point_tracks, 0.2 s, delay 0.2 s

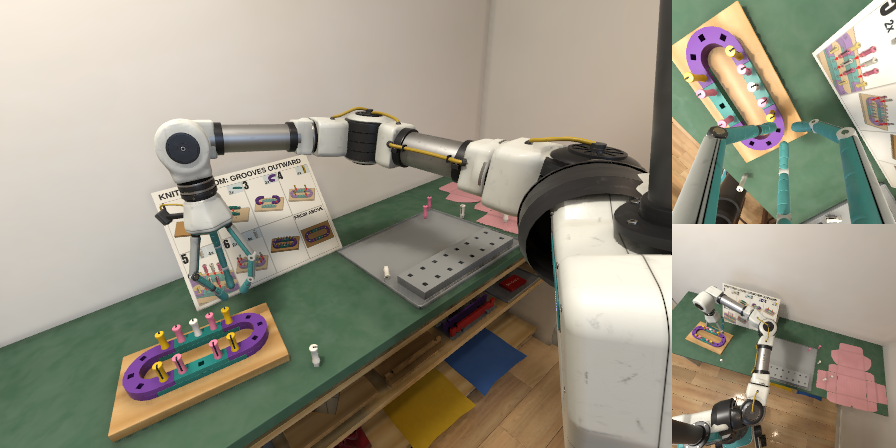R -209 131 623, 12 89 44, 53 -43 73, 26, tips 0 -20 199, 17 10 199, -17 10 199. Base. Camera 1271, -11 -89 -44
0: (213.9, 236.3, 0.571)
1: (222.4, 294.9, 0.606)
2: (240.2, 281.4, 0.640)
3: (0.000, -0.020, 0.199)
4: (0.017, 0.010, 0.199)
5: (-0.017, 0.010, 0.199)
base: (0.000, 0.000, 0.000)

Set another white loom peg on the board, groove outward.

0: (281.0, 212.7, 0.634)
1: (284.9, 267.0, 0.670)
2: (299.5, 256.4, 0.702)
